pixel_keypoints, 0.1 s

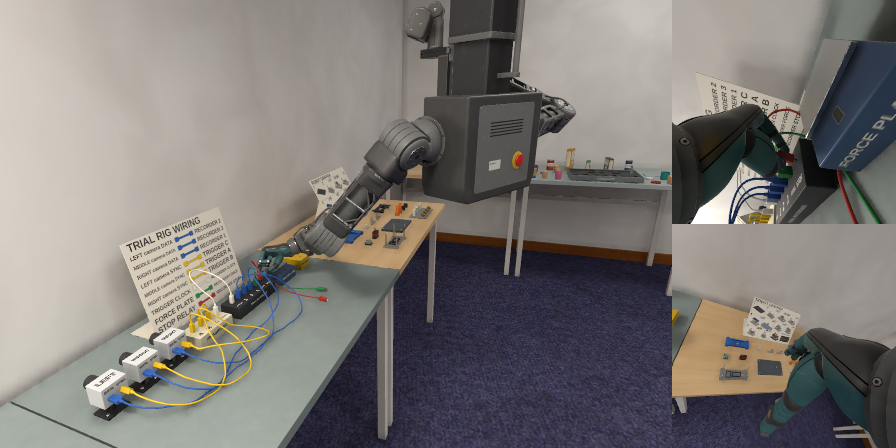R 435 -409 1642, 4 95 31, -60 -22 77, 96, tips 15 -12 123, 21 106 124, 4 106 125, -13 107 122. L -267 182 1485, -43 84 -33, 89 34 -29, 0, tips 5 -42 121, 16 -59 126, 6 -45 63, -10 -43 56. Base. Camera 681, -4 -95 -30

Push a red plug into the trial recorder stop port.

R608300500619347499595346500 L443535499429580498425577498t516467481i509543473m500500500r500501501 B500500500
